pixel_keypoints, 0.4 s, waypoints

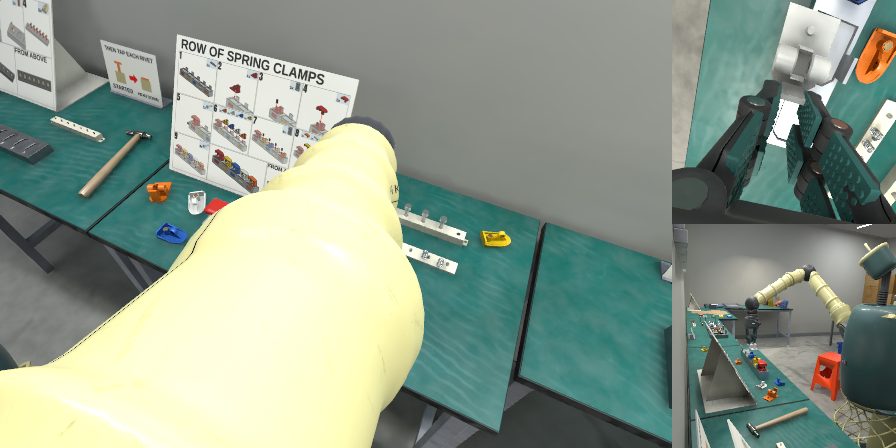R 25 64 627, -1 64 77, 40 -70 59, 17. Base. Camera 637, 1 -64 -77

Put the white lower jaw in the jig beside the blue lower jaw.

R518488553512566550518547541 B500500500
